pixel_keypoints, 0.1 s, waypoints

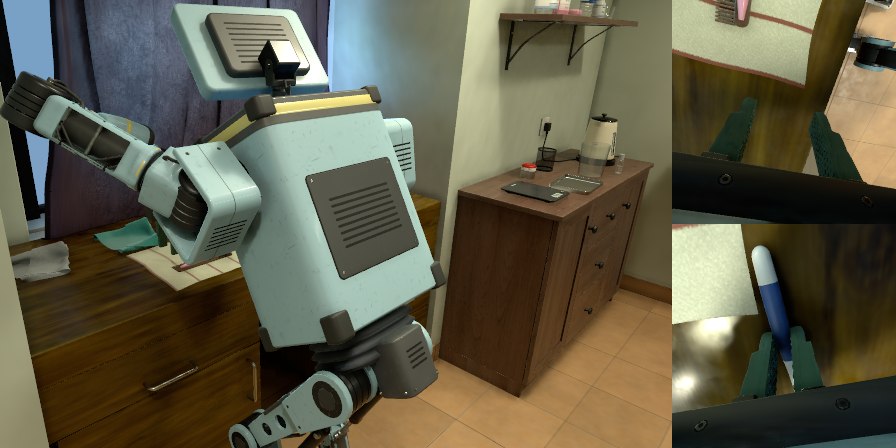R -401 2 1711, -4 93 36, -80 -24 55, 13. L -413 53 1293, -4 93 36, 71 28 -64, 50. Base. Camera 1399, 4 -93 -36

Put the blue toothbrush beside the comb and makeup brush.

R375437493380491494374489491 L330462500 B500500500
